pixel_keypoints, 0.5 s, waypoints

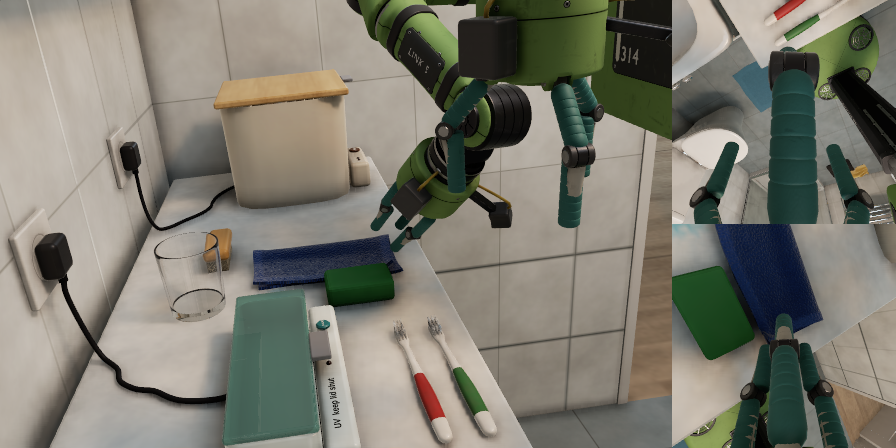R 76 7 806, -36 51 78, -26 -86 44, 30. L 148 -21 458, 9 92 39, -10 -38 92, 102. Camera 1233, -9 -92 -38

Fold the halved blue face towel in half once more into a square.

R569356542561490506540453522 L700209503666421502731503502
